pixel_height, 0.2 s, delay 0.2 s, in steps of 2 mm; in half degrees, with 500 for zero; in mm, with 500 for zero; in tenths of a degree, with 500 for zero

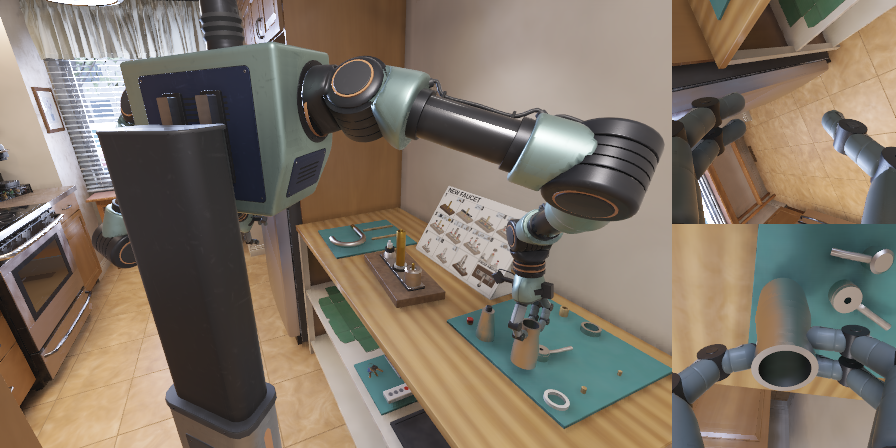R 413 518 589, 10 99 -14, 82 0 57, 32, tips 0 -26 129, 12 23 131, -12 24 131. L -312 463 1125, 17 72 68, -22 70 -68, 60, tips 0 39 145, 12 -38 147, -12 -38 146. Base. Camera 1498, -2 37 93, 100 5 0

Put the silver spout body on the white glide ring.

R534312506502489500485t500509496i500492497m500491497 L258231518t500500500i500500500m500500500 B500500500
